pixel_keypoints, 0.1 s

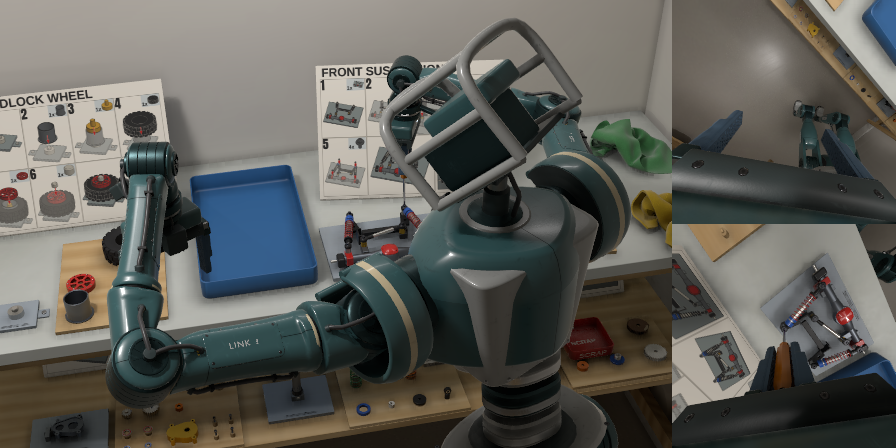R 143 -122 1985, 4 82 58, -24 57 -79, 20. L -251 85 1458, 4 81 58, 79 -38 49, 110. Base. Camera 1213, -3 -81 -58

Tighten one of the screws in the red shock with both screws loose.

R568337500573407498563417503 L325485500 B500500500
